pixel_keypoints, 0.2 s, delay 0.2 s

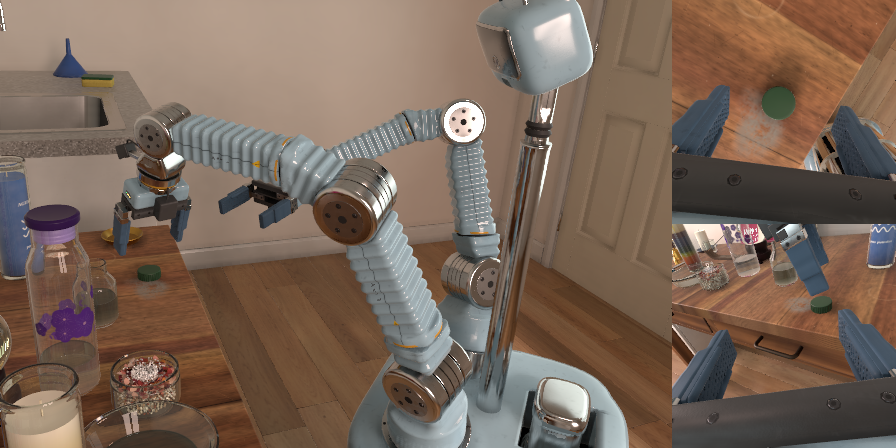R -173 -22 1191, -59 42 -69, -81 -26 53, 94. L -325 25 1094, -29 76 58, 75 -21 63, 94. Camera 1303, 6 -93 -37

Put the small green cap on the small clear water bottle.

R449445500 L320459512334531503289547521
